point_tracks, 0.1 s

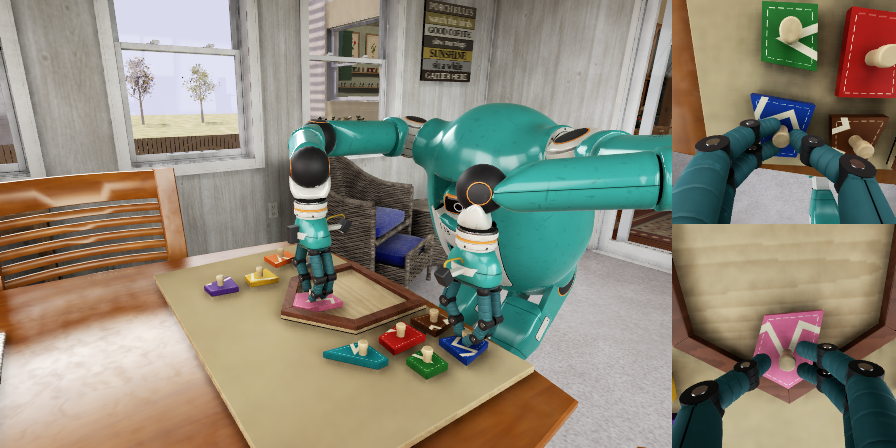R -45 124 786, 0 95 30, 55 25 -80, 24, tips 0 -21 146, 12 20 147, -12 20 147. L 211 173 662, 0 96 29, -56 -24 79, 6, tips 0 12 146, 12 -11 147, -12 -10 147. Base. Camera 403, 0 -96 -29
0: (310.2, 228.1, 0.750)
1: (305.8, 283.5, 0.803)
2: (317.2, 292.0, 0.769)
3: (0.000, -0.021, 0.146)
4: (0.012, 0.020, 0.147)
5: (-0.012, 0.020, 0.147)
10: (472.8, 261.4, 0.627)
11: (459.1, 326.7, 0.673)
12: (472.2, 334.0, 0.652)
13: (0.000, 0.012, 0.146)
14: (0.012, -0.011, 0.147)
15: (-0.012, -0.010, 0.147)
base: (0.000, 0.000, 0.000)

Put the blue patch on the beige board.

0: (310.0, 228.0, 0.750)
1: (307.0, 284.4, 0.799)
2: (315.7, 290.8, 0.773)
3: (0.000, -0.016, 0.146)
4: (0.012, 0.014, 0.147)
5: (-0.012, 0.015, 0.147)
10: (473.1, 262.3, 0.627)
11: (459.4, 327.5, 0.673)
12: (472.6, 334.9, 0.653)
13: (0.000, 0.013, 0.146)
14: (0.012, -0.012, 0.147)
15: (-0.012, -0.011, 0.147)
